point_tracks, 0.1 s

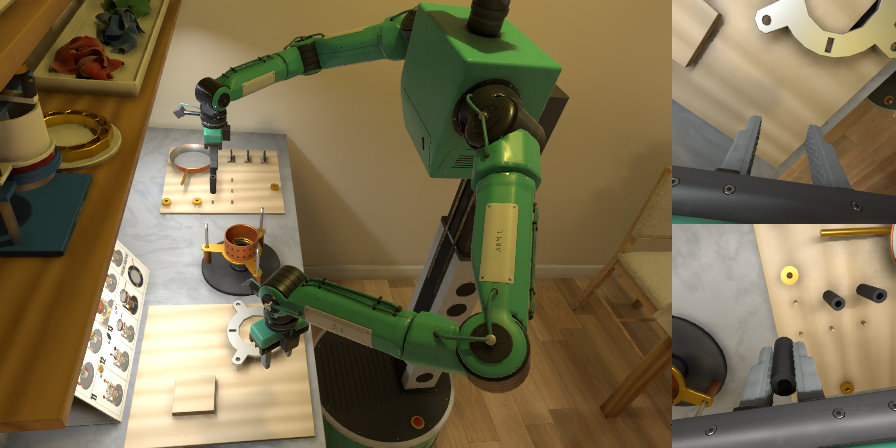R -352 -183 1411, -15 75 65, -15 -67 73, 18. L -124 275 1019, -15 75 65, 77 -32 54, 42. Base. Camera 1015, 14 -75 -65
0: (212.6, 123.0, 1.333)
1: (212.9, 163.3, 1.397)
2: (213.3, 155.8, 1.425)
10: (280.0, 319.4, 0.941)
11: (288.1, 348.0, 1.036)
12: (263.0, 362.0, 1.002)
base: (0.000, 0.000, 0.000)

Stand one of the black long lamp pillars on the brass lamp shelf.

0: (217.0, 123.3, 1.295)
1: (217.3, 162.9, 1.365)
2: (217.4, 158.9, 1.380)
10: (280.0, 319.6, 0.940)
11: (288.1, 348.2, 1.035)
12: (262.9, 362.2, 1.001)
